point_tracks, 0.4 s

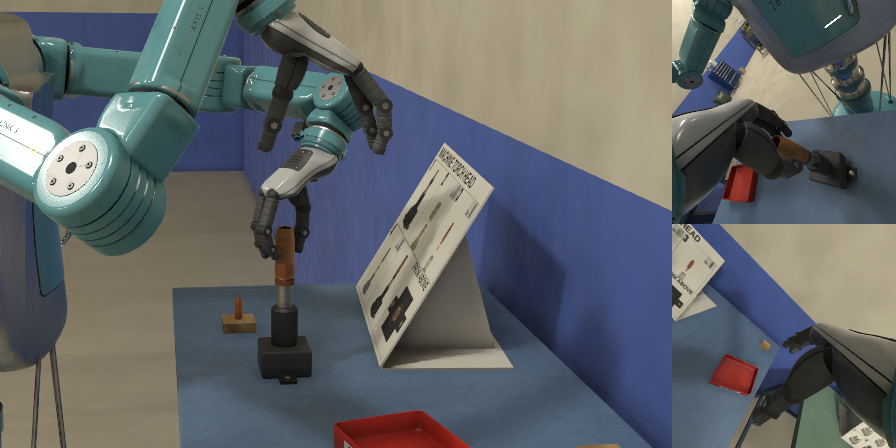R -14 -88 1180, -2 98 21, 99 -1 14, 96, tips 15 -12 123, 24 105 124, 6 106 125. L -72 31 1545, -2 98 20, 64 -14 75, 38, tips 15 -20 124, 24 -73 125, 6 -73 125. Base. Camera 545, 2 -98 -22
0: (322.8, 24.1, 1.154)
1: (266.3, 139.9, 1.172)
2: (375.5, 139.4, 1.188)
3: (0.015, -0.012, 0.123)
4: (0.024, 0.105, 0.124)
5: (0.006, 0.106, 0.125)
10: (284.3, 159.1, 1.521)
11: (297.1, 242.0, 1.567)
12: (268.6, 248.6, 1.523)
13: (0.015, -0.020, 0.124)
14: (0.024, -0.073, 0.125)
15: (0.006, -0.073, 0.125)
base: (0.000, 0.000, 0.000)

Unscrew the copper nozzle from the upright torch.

0: (322.6, 24.0, 1.154)
1: (266.1, 139.8, 1.172)
2: (375.3, 139.3, 1.188)
4: (0.023, 0.106, 0.124)
10: (283.9, 159.7, 1.519)
11: (304.9, 245.6, 1.547)
12: (262.5, 245.9, 1.542)
13: (0.015, -0.020, 0.125)
